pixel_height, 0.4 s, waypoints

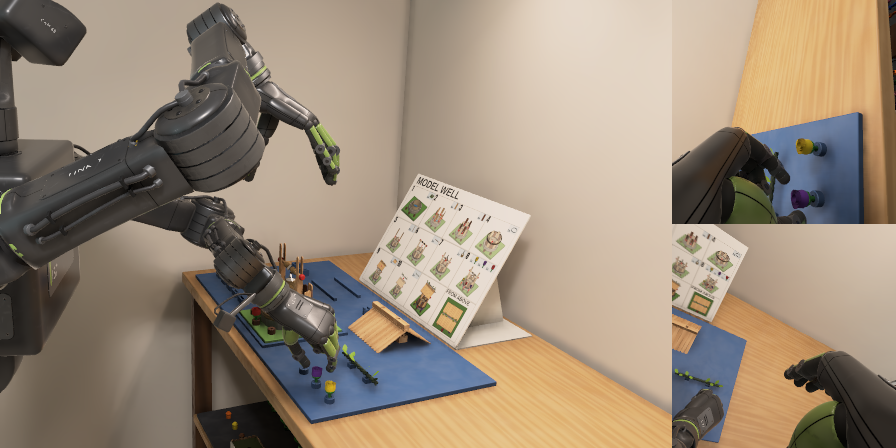R -60 209 1033, 0 100 0, 99 0 15, 96, tips 15 -12 123, 21 106 124, 4 106 125, -13 107 122, -28 104 102. L -8 546 1105, 20 91 37, -92 5 40, 17, tips 16 -25 124, 15 -69 126, 6 -44 74, -10 -40 66, -22 -39 60. Base. Camera 601, 1 26 96, 100 -4 0

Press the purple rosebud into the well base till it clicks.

R288173393500500500500t500500500 L316370040500500500499t500500500i500501500m500500500r500500500l500500500 B500500500
